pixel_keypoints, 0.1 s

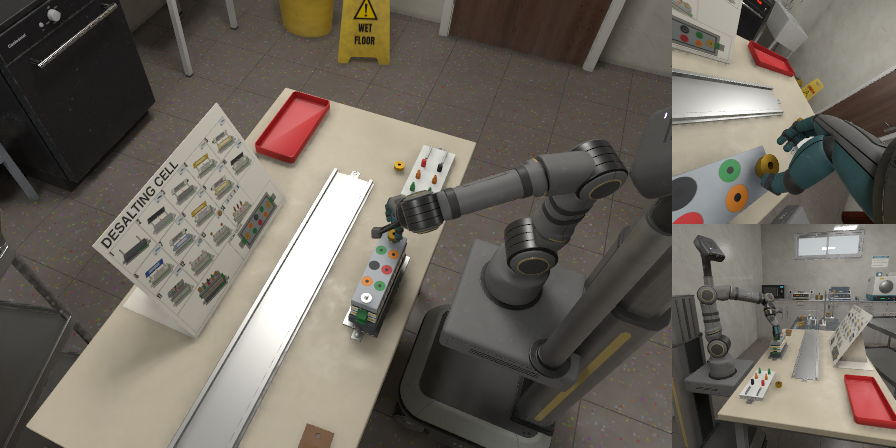R 127 8 1123, 0 60 80, -11 -80 59, 42, tips 12 12 104, 20 67 105, 6 66 105. Base. Camera 1033, 0 -60 -80

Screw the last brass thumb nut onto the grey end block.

R565414521562486520557454519t501500500i499500500m500501500 B500500500
